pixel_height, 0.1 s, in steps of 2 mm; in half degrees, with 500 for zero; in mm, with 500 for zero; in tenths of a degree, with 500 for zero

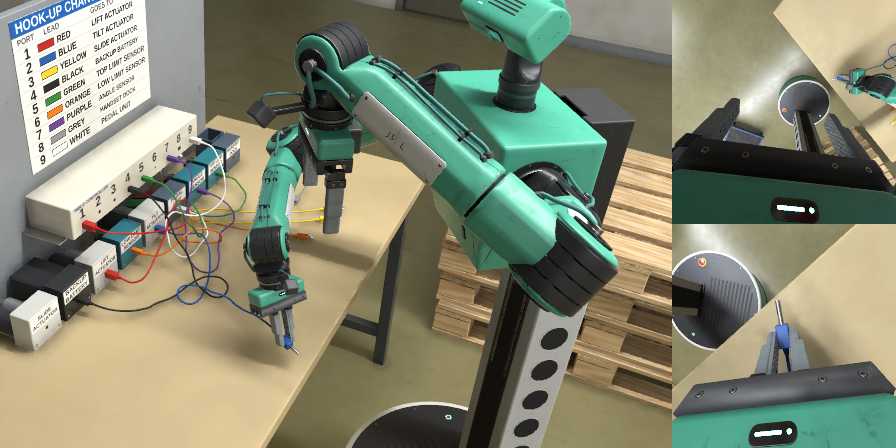R -20 1108 1211, 21 94 -28, -79 0 -61, 15. L 23 565 896, 0 100 0, -25 0 97, 110. Base. Camera 1968, 4 56 83, 100 -8 0

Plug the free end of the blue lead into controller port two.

R284336431500500500485 L319199702500500500500
